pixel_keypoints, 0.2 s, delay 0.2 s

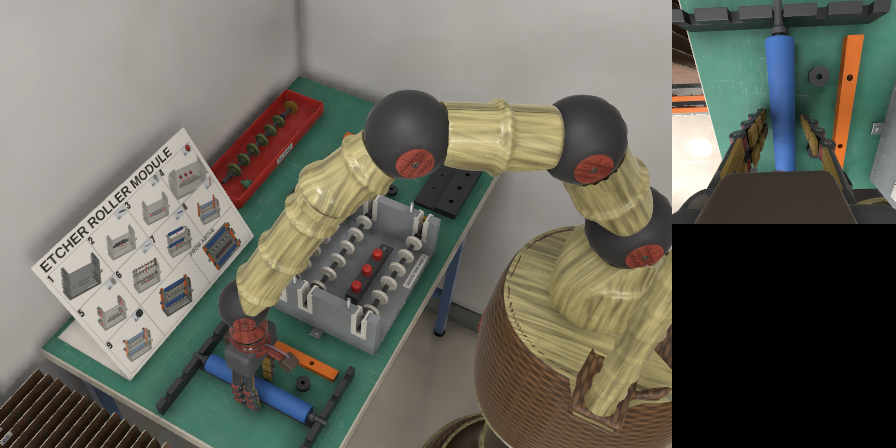R -146 305 1333, 0 64 76, 49 -67 56, 56. Base. Camera 1232, 0 -65 -76

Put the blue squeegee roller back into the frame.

R417691500416753507429725494 B500500500
